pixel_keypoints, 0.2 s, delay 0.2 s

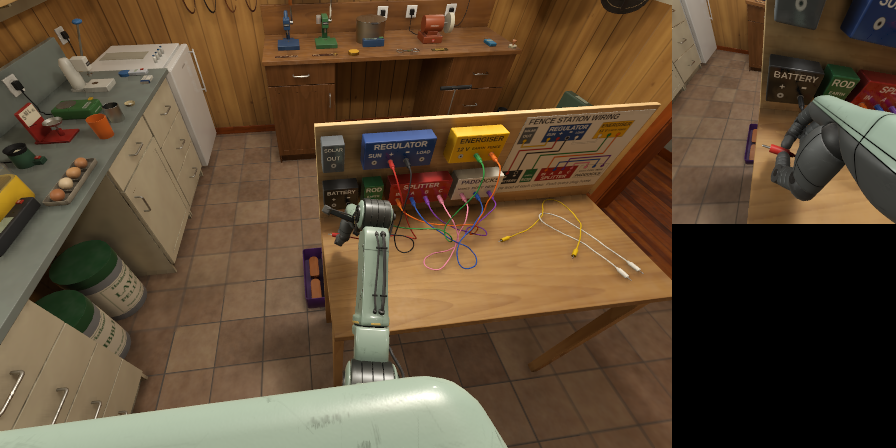R 12 39 904, -37 63 68, 25 -64 73, 0, tips 23 41 128, 25 67 131, 8 54 76, -13 52 67. Base. Head 83 48. Camera 804, 0 -67 -74

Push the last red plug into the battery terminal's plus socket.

R519466517500509510504505511t501507497i501494497m500501499r500500500 B500500500
